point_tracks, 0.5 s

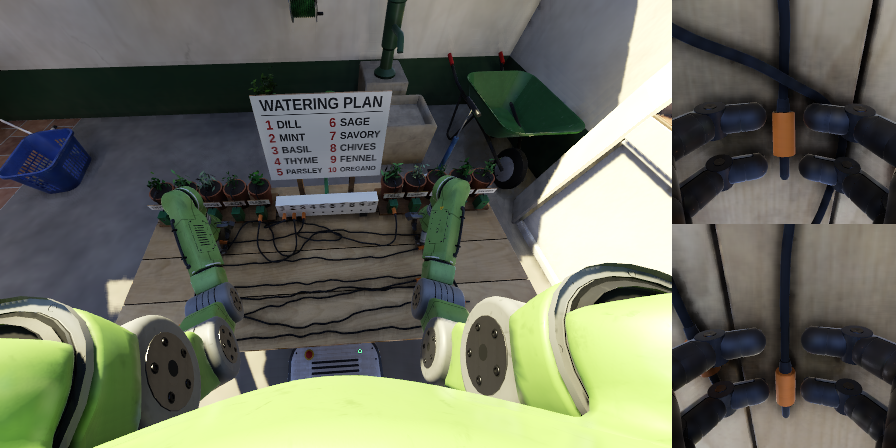R 313 41 841, -3 52 85, -2 -85 52, 20, tips 18 -18 131, 18 18 131, -18 18 130, -18 -18 130. L -418 73 827, 0 52 86, 7 85 -52, 21, tips 19 18 130, 18 -18 130, -18 -18 130, -18 18 130. Base. Camera 744, 0 -53 -85
0: (431.1, 216.3, 0.739)
1: (419.5, 238.6, 0.831)
2: (417.3, 229.2, 0.852)
3: (0.018, -0.018, 0.131)
4: (0.018, 0.018, 0.131)
5: (-0.018, 0.018, 0.130)
6: (-0.018, -0.018, 0.130)
10: (205.7, 226.3, 0.724)
11: (220.6, 247.8, 0.816)
12: (222.7, 237.8, 0.837)
13: (0.019, 0.018, 0.130)
14: (0.018, -0.018, 0.130)
15: (-0.018, -0.018, 0.130)
16: (-0.018, 0.018, 0.130)
base: (0.000, 0.000, 0.000)

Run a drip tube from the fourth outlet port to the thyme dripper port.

0: (430.1, 217.1, 0.743)
1: (418.7, 239.2, 0.835)
2: (416.6, 230.0, 0.856)
4: (0.018, 0.019, 0.131)
6: (-0.018, -0.018, 0.131)
10: (213.5, 225.8, 0.724)
11: (227.6, 247.2, 0.817)
12: (229.5, 237.5, 0.837)
13: (0.018, 0.018, 0.130)
